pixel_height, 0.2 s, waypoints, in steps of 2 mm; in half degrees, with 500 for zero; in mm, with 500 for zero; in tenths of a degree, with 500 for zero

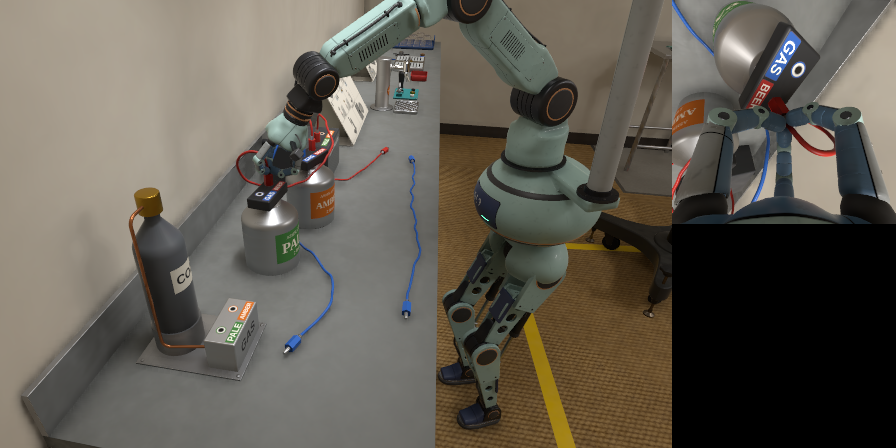R -152 468 968, -45 89 6, -87 -46 19, 4, tips 0 -7 127, 10 5 132, -10 6 133. Base. Camera 1516, 0 53 85, 100 -1 0

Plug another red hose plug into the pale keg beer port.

R267170526500500500505t500489505i503502498m496502498 B500500500
